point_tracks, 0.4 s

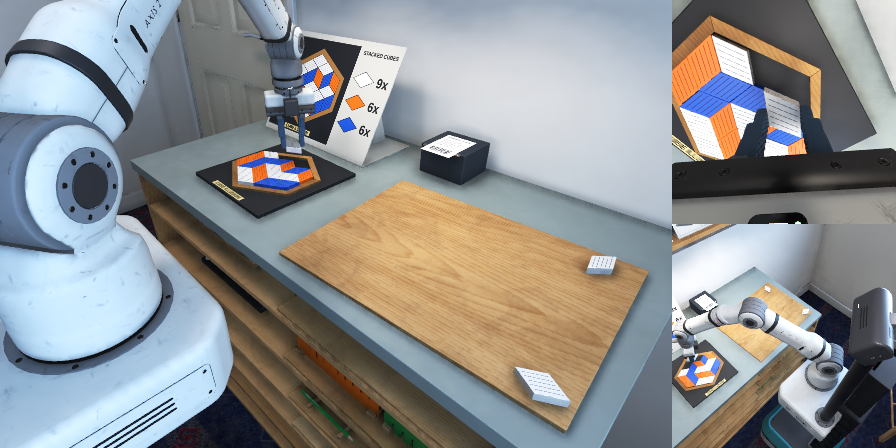R -105 -199 1026, 2 84 54, 98 -12 15, 33. Base. Camera 466, -2 -84 -54
0: (287.6, 90.7, 0.961)
1: (280.6, 141.8, 1.022)
2: (302.5, 139.7, 1.030)
base: (0.000, 0.000, 0.000)

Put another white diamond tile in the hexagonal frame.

0: (279.5, 94.7, 0.993)
1: (273.6, 143.9, 1.055)
2: (293.8, 142.1, 1.062)
